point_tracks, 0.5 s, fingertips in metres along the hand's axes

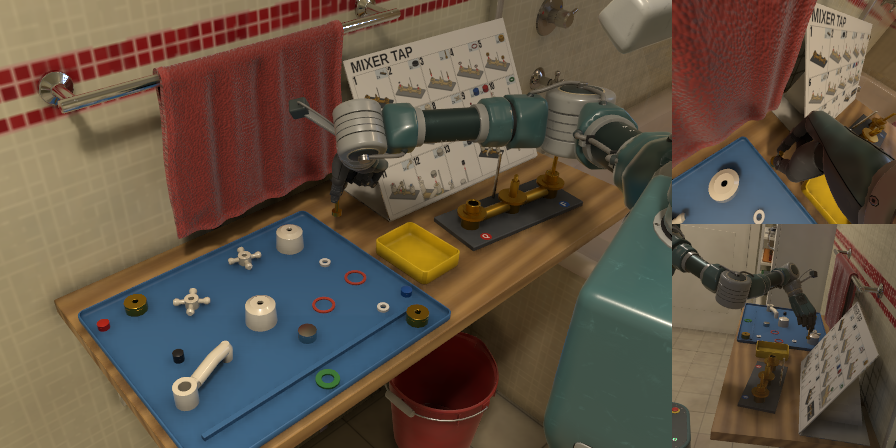R 5 -54 1124, -29 70 65, 40 -52 75, 0, tips 15 36 124, 16 54 126, 7 45 63, -10 43 56, -22 42 51. Base. Camera 698, 1 -82 -57
0: (360.2, 135.5, 1.046)
1: (335.5, 194.0, 1.116)
2: (340.1, 188.3, 1.131)
3 thumb: (0.015, 0.036, 0.124)
4 index: (0.016, 0.054, 0.126)
5 middle: (0.007, 0.045, 0.063)
6 ring: (-0.010, 0.043, 0.056)
7 little: (-0.022, 0.042, 0.051)
base: (0.000, 0.000, 0.000)

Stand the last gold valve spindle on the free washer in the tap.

0: (408.3, 122.2, 1.027)
1: (379.6, 184.0, 1.093)
2: (382.4, 178.0, 1.109)
3 thumb: (0.016, 0.043, 0.122)
4 index: (0.018, 0.045, 0.122)
5 middle: (0.007, 0.045, 0.062)
